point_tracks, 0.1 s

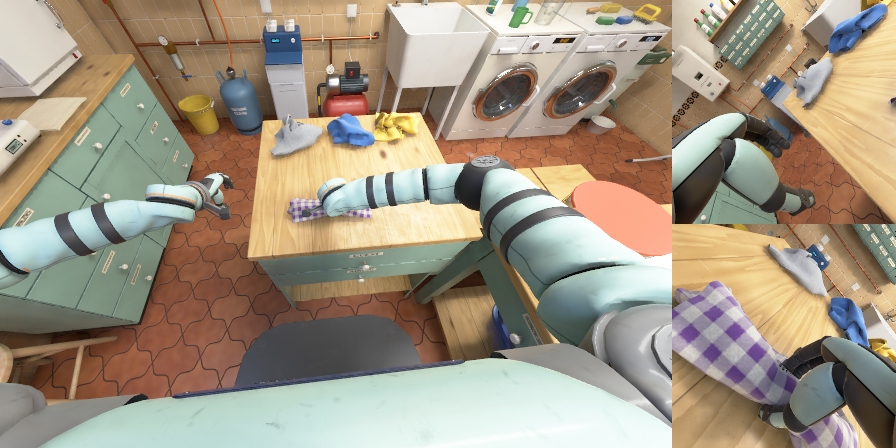R -22 -49 722, -1 53 85, -10 -84 53, 30, tips 13 18 104, 18 61 105, 3 60 105. L -296 -76 612, -1 30 96, 2 96 -30, 50, tips 13 -8 104, 18 -70 105, 3 -71 105. Base. Head -6 54. Camera 1423, 1 -53 -85
0: (327.2, 182.4, 0.620)
1: (328.8, 214.3, 0.708)
2: (327.5, 201.7, 0.735)
3: (0.013, 0.018, 0.104)
4: (0.018, 0.061, 0.105)
5: (0.003, 0.060, 0.105)
10: (202.4, 173.0, 0.497)
11: (225.1, 207.3, 0.602)
12: (228.4, 183.8, 0.622)
13: (0.013, -0.008, 0.104)
14: (0.018, -0.070, 0.105)
15: (0.003, -0.071, 0.105)
base: (0.000, 0.000, 0.000)
head: (-0.100, 0.949)

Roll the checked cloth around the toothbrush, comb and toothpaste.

0: (327.2, 182.4, 0.620)
1: (328.8, 213.7, 0.709)
2: (327.5, 202.3, 0.734)
3: (0.013, 0.019, 0.104)
4: (0.018, 0.061, 0.106)
5: (0.003, 0.059, 0.105)
10: (202.5, 172.9, 0.498)
11: (225.2, 207.2, 0.602)
12: (228.5, 183.8, 0.622)
15: (0.003, -0.070, 0.105)
